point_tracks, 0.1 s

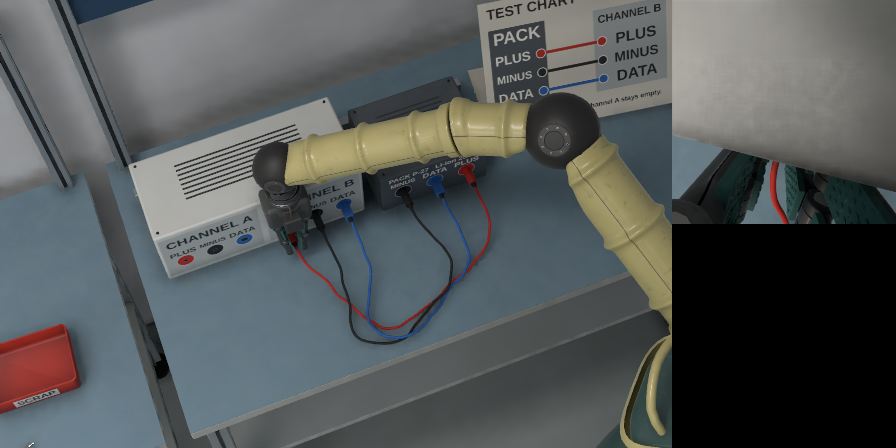R -81 24 2081, 8 52 85, 93 -33 12, 15. Camera 1850, -7 -51 -85
0: (284.3, 201.6, 1.979)
1: (282.8, 239.1, 2.079)
2: (300.4, 232.8, 2.083)

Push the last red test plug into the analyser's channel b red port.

0: (283.0, 198.4, 1.982)
1: (285.0, 234.5, 2.084)
2: (295.3, 230.8, 2.086)
